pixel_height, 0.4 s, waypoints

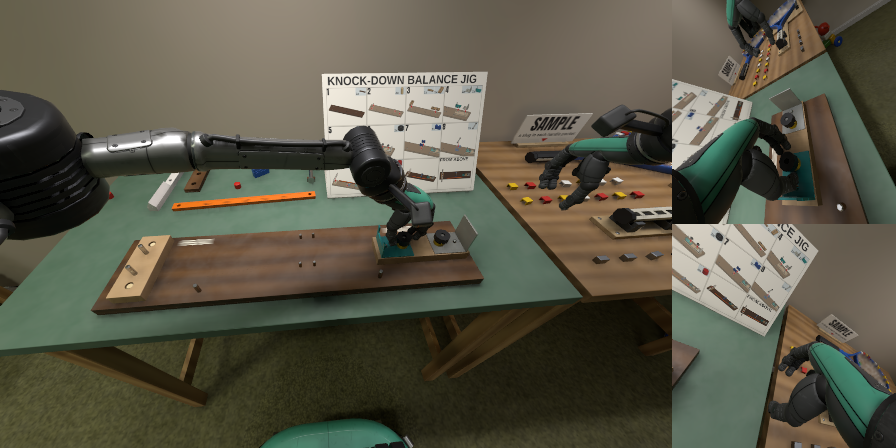R 431 287 366, 0 100 0, 12 0 99, 46, tips 15 16 124, 24 78 126, 7 77 125, -10 40 66, -21 39 59. L 140 361 316, 0 100 0, -90 0 -44, 35, tips 15 -21 124, 24 -72 125, 7 -72 125, -10 -40 66, -21 -39 59. Base. Head -5 38. Camera 431, 1 72 69, 100 -1 0

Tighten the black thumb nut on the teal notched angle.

R557192145500500500501t500500500i500500500m500500500r500500500l500500500 L404235071500421500499t500500500i500501500m500500500r500500500l501500500 B500500500
